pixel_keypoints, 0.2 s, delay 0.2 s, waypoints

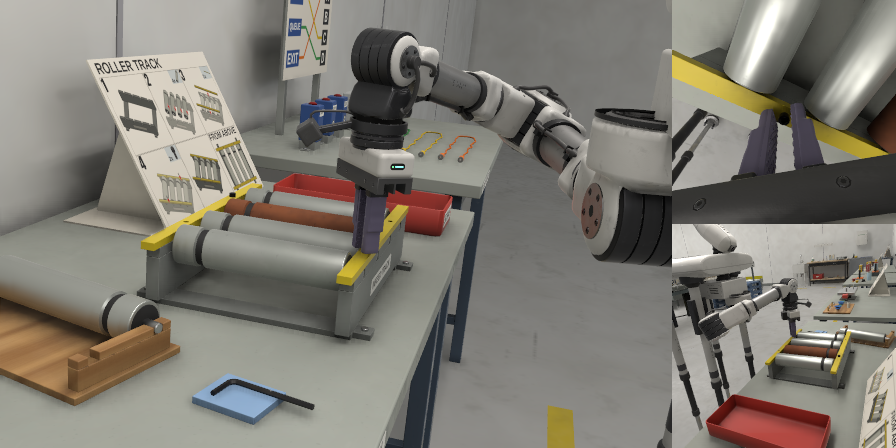R 37 21 969, -9 96 27, -42 -28 86, 14. Base. Camera 377, 9 -96 -27

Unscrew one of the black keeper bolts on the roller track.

R539382499531530498527517501 B500500500
